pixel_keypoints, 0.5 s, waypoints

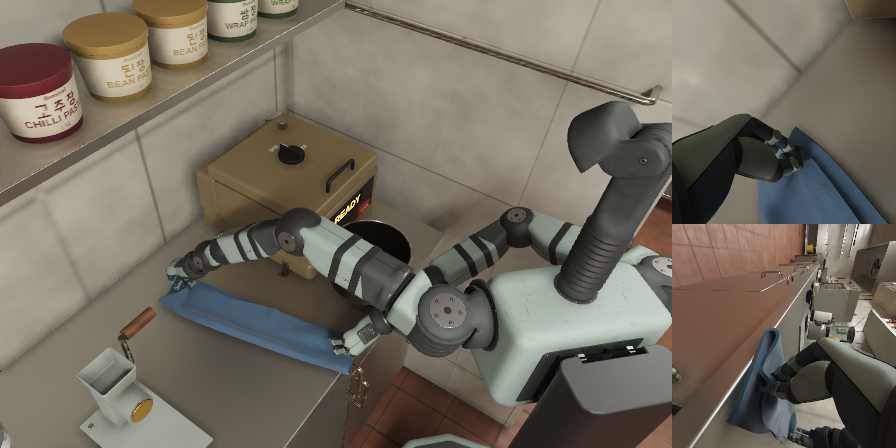R 7 286 1219, -60 30 74, -57 48 -66, 0, tips 10 29 106, 18 40 105, 5 41 107, -11 38 102. L -377 149 1328, -8 69 72, 90 36 -25, 1, tips 14 -29 105, 22 -41 105, 3 -43 106, -11 -38 102. Camera 1086, 5 -71 -71

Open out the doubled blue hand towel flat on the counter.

R536671499505676501498687497t502508498i500502500m499501498r500507500 L343538500351586501347583499t500493498i496499500m500499499r500493500
